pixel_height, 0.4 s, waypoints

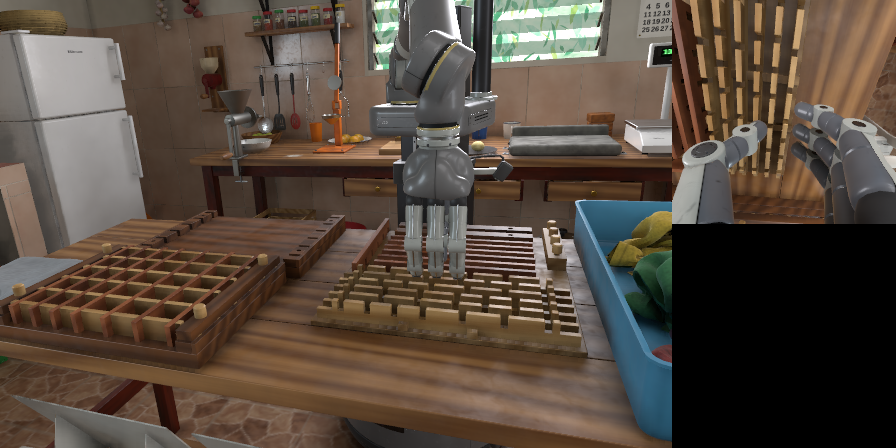R 140 288 697, 0 100 1, -26 1 -96, 33, tips 0 -34 176, 30 22 178, 0 22 178, -30 22 178. Base. Camera 418, -2 30 95, 100 6 0

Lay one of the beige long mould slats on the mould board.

R438281097499506500485t500512498i500493499m500493499r500493499 B500500500
